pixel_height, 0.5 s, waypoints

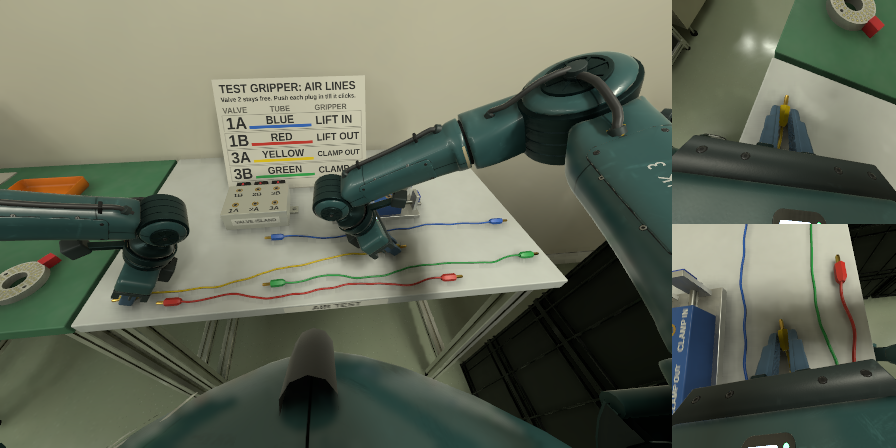R 124 419 349, 63 77 15, 22 1 -98, 14. L -383 418 233, -61 78 -14, -23 0 97, 13. Base. Head -4 45. Camera 435, 0 71 71, 100 0 0

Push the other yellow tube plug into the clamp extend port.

R394202116501549536487 L130243114512479467487 B500500500
